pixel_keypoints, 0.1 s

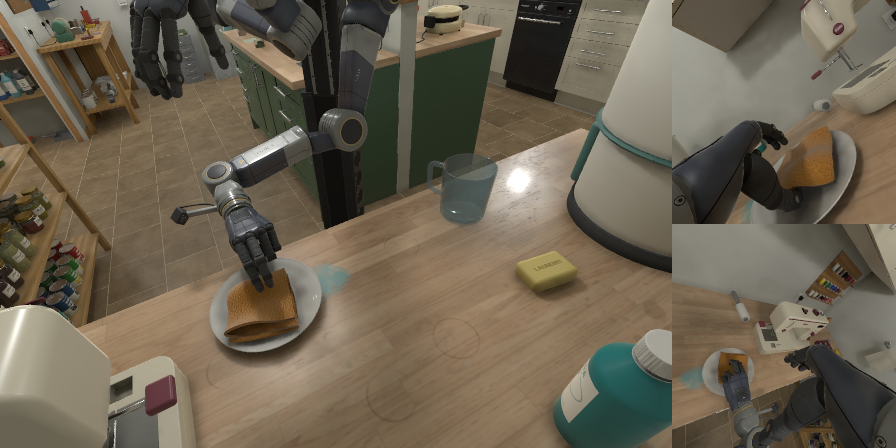R -195 -215 468, 10 75 65, -33 64 -69, 96, tips 15 -12 123, 21 106 124, 4 106 125, -13 107 122, -28 104 102. L -134 100 586, 39 92 5, -31 8 95, 68, tips 16 -7 124, 24 -89 125, 6 -90 125, -10 -41 65, -22 -39 60. Camera 487, -10 -75 -65

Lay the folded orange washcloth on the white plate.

R326128500386257500336296500 L398489500421576516428585495t499513498i500500500m500500500r500500501l501500500
